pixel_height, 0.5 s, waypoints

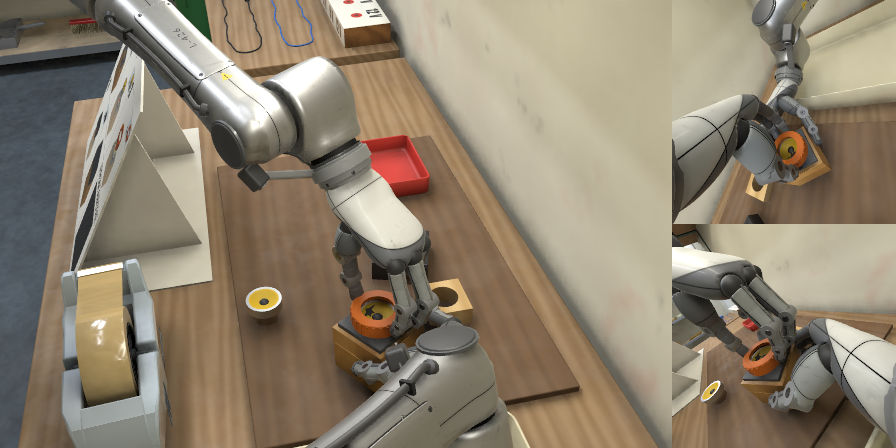R 28 619 586, -61 50 61, 71 0 71, 66, tips 12 10 134, 25 91 135, 7 92 135, -11 92 131. L 20 568 595, -1 100 1, -73 -2 68, 51, tips 13 -16 134, 26 -83 135, 6 -83 135, -11 -46 60. Base. Camera 668, -3 61 79, 100 5 0

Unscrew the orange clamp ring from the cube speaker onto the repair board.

R386346047500500500485t502545488i498474497m500486498r500494499 L377308099501380497484t502469494i499514498m500513497r500500500 B500500500
